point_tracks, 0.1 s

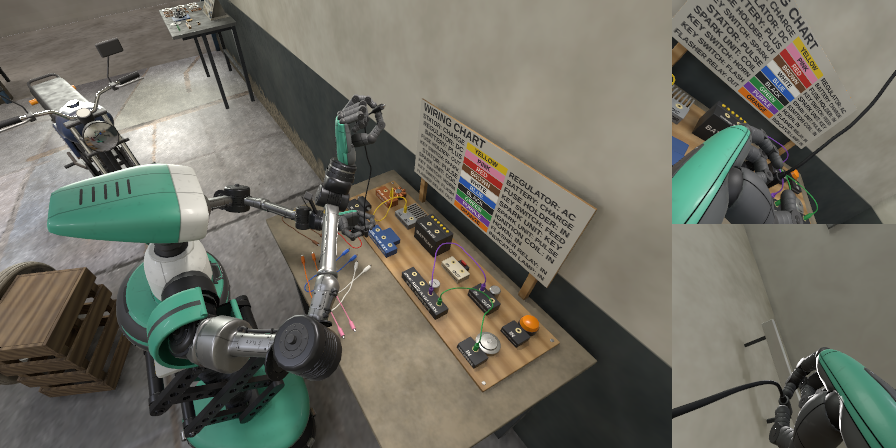R 93 -245 723, 82 -51 -25, -57 -79 -24, 1, tips 18 35 106, 19 57 108, 6 45 63, -10 42 56, -22 41 51. L 93 28 1029, 60 55 -58, -80 48 -37, 14, tips 17 -26 107, 17 -67 108, 6 -43 74, -10 -41 64, -22 -39 57. Base. Camera 984, -8 -69 -72
0: (332.4, 138.5, 0.753)
1: (382.1, 109.9, 0.726)
2: (376.7, 101.0, 0.721)
3: (0.018, 0.035, 0.106)
4: (0.019, 0.057, 0.108)
5: (0.006, 0.045, 0.063)
6: (-0.010, 0.042, 0.056)
7: (-0.022, 0.041, 0.051)
10: (341.9, 210.9, 1.099)
11: (361.9, 235.2, 1.023)
12: (370.8, 229.5, 1.035)
13: (0.017, -0.026, 0.107)
14: (0.017, -0.067, 0.108)
15: (0.006, -0.043, 0.074)
16: (-0.010, -0.041, 0.064)
17: (-0.022, -0.039, 0.057)
base: (0.000, 0.000, 0.000)

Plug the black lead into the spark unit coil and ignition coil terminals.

0: (332.3, 138.4, 0.753)
1: (381.9, 109.5, 0.726)
2: (376.7, 101.2, 0.721)
3: (0.020, 0.052, 0.096)
4: (0.022, 0.040, 0.096)
6: (-0.010, 0.043, 0.056)
7: (-0.021, 0.040, 0.052)
10: (339.9, 207.8, 1.102)
11: (359.8, 233.0, 1.029)
12: (368.6, 227.4, 1.042)
13: (0.018, -0.026, 0.107)
14: (0.017, -0.068, 0.107)
17: (-0.021, -0.039, 0.059)
